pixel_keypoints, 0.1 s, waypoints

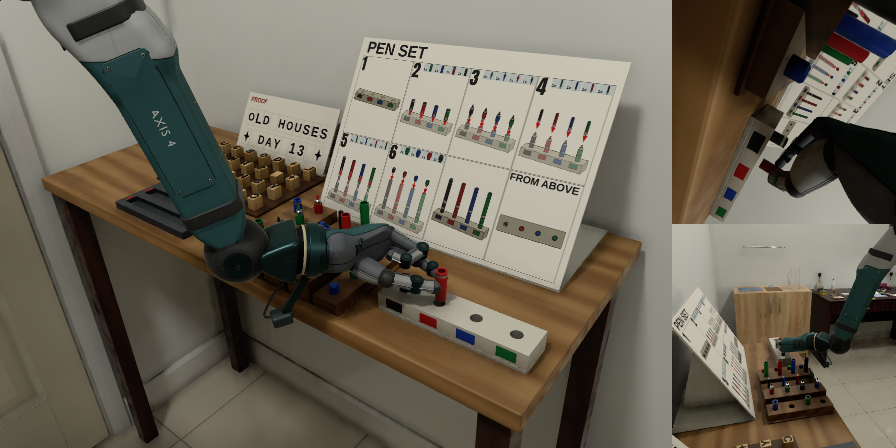R 118 65 684, 87 40 -29, 47 -51 72, 1, tips 16 35 124, 16 56 125, 7 45 63. Camera 1257, -7 -87 -48

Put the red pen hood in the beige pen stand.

R510525503593591506598579501t501510497i502491496m500500500
